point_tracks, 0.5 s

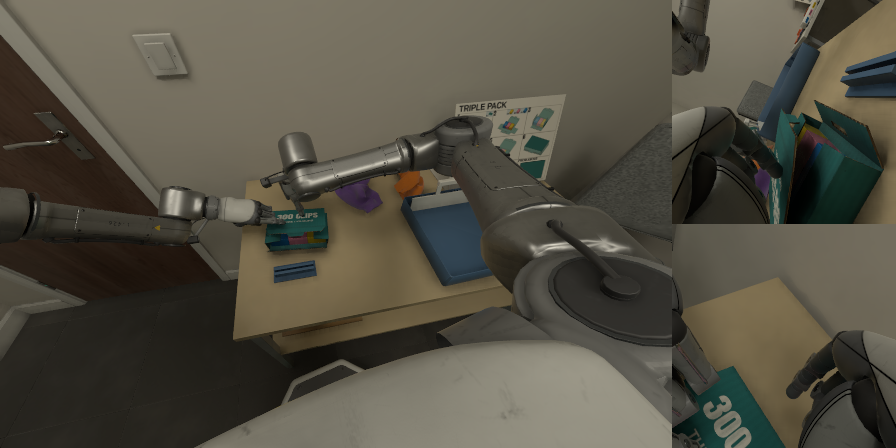R -133 -62 700, 8 72 69, -48 -57 66, 58, tips 10 0 134, 16 102 135, 7 47 81, -11 43 71. L -205 -1 688, 40 21 89, -91 9 39, 51, tips 11 -5 134, 16 -97 135, 7 -47 80, -11 -44 71. Base. Camera 587, 0 -63 -78
0: (283.0, 169.2, 0.618)
1: (297.0, 210.0, 0.674)
2: (288.0, 197.1, 0.726)
3: (0.010, 0.000, 0.134)
4: (0.016, 0.102, 0.135)
5: (0.007, 0.047, 0.081)
6: (-0.011, 0.043, 0.071)
10: (237.2, 212.8, 0.582)
11: (259.2, 223.6, 0.702)
12: (277.5, 221.5, 0.674)
13: (0.011, -0.005, 0.134)
14: (0.016, -0.097, 0.135)
15: (0.007, -0.047, 0.080)
16: (-0.011, -0.044, 0.071)
base: (0.000, 0.000, 0.000)

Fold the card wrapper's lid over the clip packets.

0: (281.3, 173.7, 0.643)
1: (297.0, 213.4, 0.687)
2: (288.0, 203.0, 0.744)
3: (0.010, 0.001, 0.133)
6: (-0.011, 0.044, 0.071)
10: (237.8, 213.8, 0.584)
11: (259.8, 224.4, 0.704)
12: (277.1, 222.8, 0.678)
14: (0.020, -0.090, 0.136)
15: (0.007, -0.047, 0.081)
16: (-0.011, -0.043, 0.072)
